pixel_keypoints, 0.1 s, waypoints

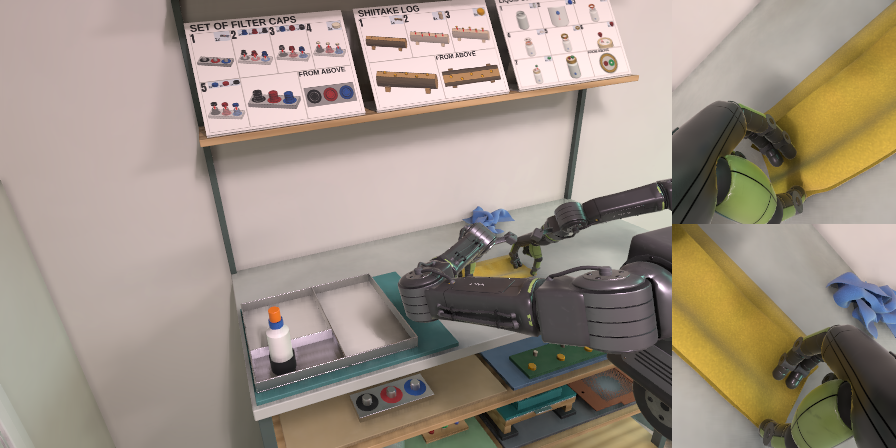R 561 129 1266, 8 91 42, -48 -33 81, 37, tips 15 21 124, 24 73 125, 6 72 125, -10 40 66, -22 39 60. L 359 169 1222, 9 90 42, 21 40 -89, 26, tips 16 -29 123, 24 -69 125, 6 -70 124, -10 -40 62, -21 -40 56. Base. Camera 699, -9 -91 -41

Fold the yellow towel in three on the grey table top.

R691511501697572498678559503t500500500i500500501m501502501r500500500l500500499 L625533501628595497619581503t499503501i500502500m500501500r500500499l500500500 B500500500
